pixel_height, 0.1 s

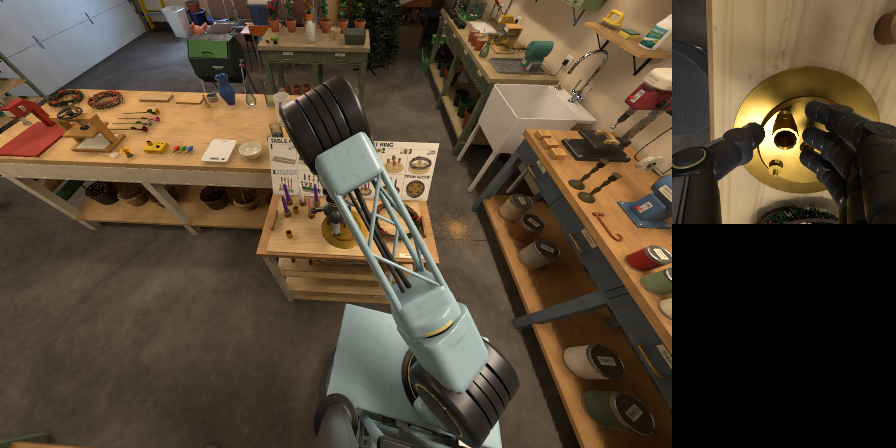R -1 881 582, 0 100 0, -6 0 100, 41, tips 0 -33 176, 30 30 178, 0 31 178, -30 30 178. Camera 964, 0 83 56, 100 0 0

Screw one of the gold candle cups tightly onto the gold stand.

R335226084500445500501t500500500i500499500m500500500r500499500
